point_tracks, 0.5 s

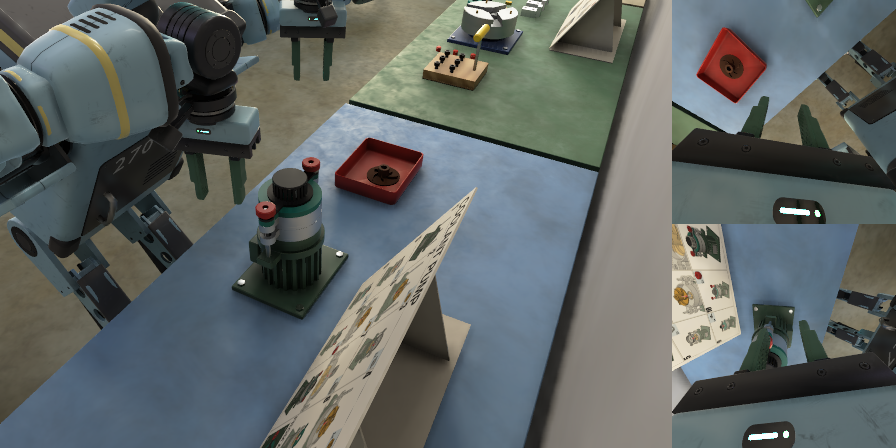R -156 -44 756, -2 77 64, -98 -13 13, 42. L -44 -275 1017, -5 76 65, -100 1 -9, 42. Base. Camera 707, 3 -76 -65
0: (208.2, 110.6, 0.679)
1: (241.4, 192.9, 0.752)
2: (197.7, 187.3, 0.760)
10: (311.9, 4.5, 0.939)
11: (293.5, 71.3, 1.014)
12: (327.5, 71.7, 1.019)
base: (0.000, 0.000, 0.000)

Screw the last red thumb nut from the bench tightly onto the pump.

0: (113.5, 127.7, 0.627)
1: (158.8, 214.2, 0.701)
2: (112.8, 207.9, 0.708)
10: (311.8, 4.7, 0.939)
11: (293.5, 71.4, 1.014)
12: (327.4, 71.8, 1.019)
